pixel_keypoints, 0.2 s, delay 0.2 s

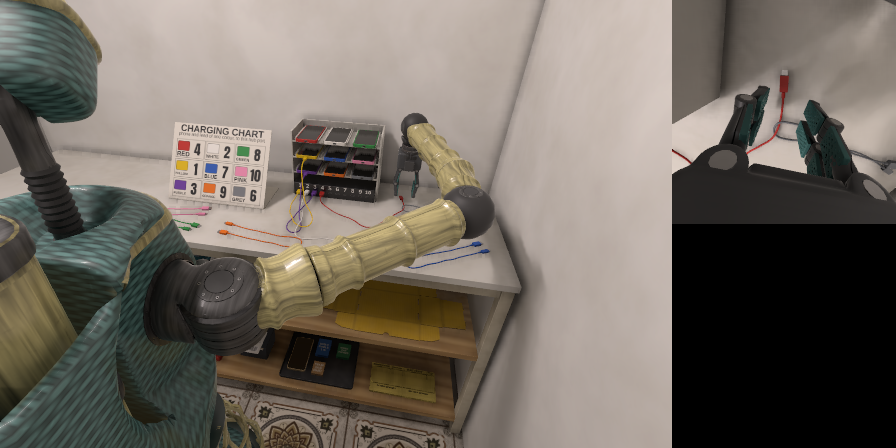R 248 -123 1284, -3 83 55, 98 12 -13, 48. Base. Camera 1392, 3 -84 -54

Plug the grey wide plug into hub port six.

R591394467577438479595446460
